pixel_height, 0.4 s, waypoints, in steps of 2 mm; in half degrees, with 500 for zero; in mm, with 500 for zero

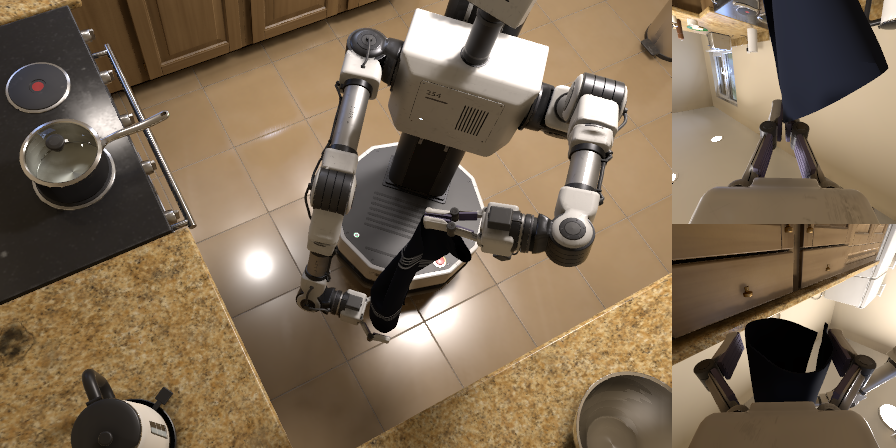R 267 1528 446, 95 -5 -29, 30 0 96, 96. L 238 958 456, -93 26 26, -27 0 -96, 2. Camera 2317, 7 91 42, 100 -8 0

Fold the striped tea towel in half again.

L432218680500500500498
